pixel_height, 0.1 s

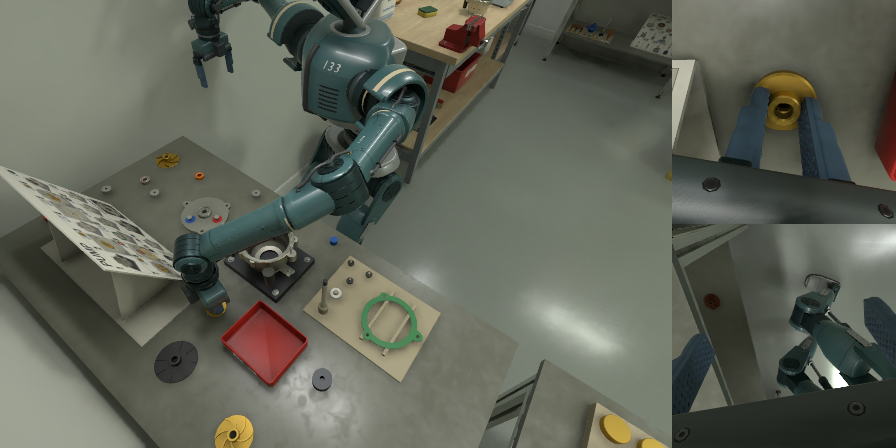R -352 597 1094, 0 100 0, 51 0 86, 110. L -234 756 365, 0 100 1, 64 0 -77, 23. Base. Camera 777, 5 77 63, 100 -6 0

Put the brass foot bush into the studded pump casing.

L211297053500500500477 B500500500
